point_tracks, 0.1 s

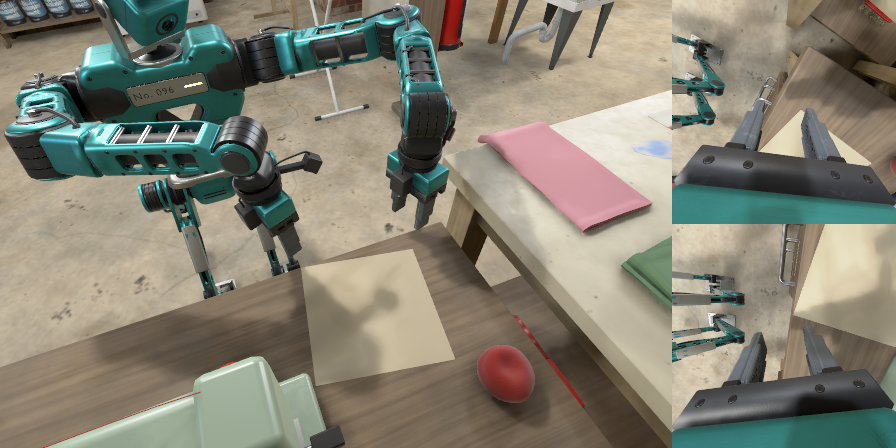R -92 25 640, 16 61 78, 61 56 -56, 48. L 140 -22 686, 5 66 75, 61 58 -54, 48. Camera 1355, -5 -66 -75
0: (261.3, 190.9, 0.547)
1: (272.8, 226.2, 0.659)
2: (293.4, 248.8, 0.621)
10: (416.8, 161.5, 0.596)
11: (422.6, 221.8, 0.668)
12: (396.3, 201.5, 0.705)

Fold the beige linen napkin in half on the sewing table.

0: (268.2, 194.7, 0.547)
1: (282.8, 229.1, 0.659)
2: (297.6, 252.8, 0.620)
10: (416.1, 167.8, 0.586)
11: (419.1, 228.6, 0.657)
12: (398.3, 207.0, 0.695)
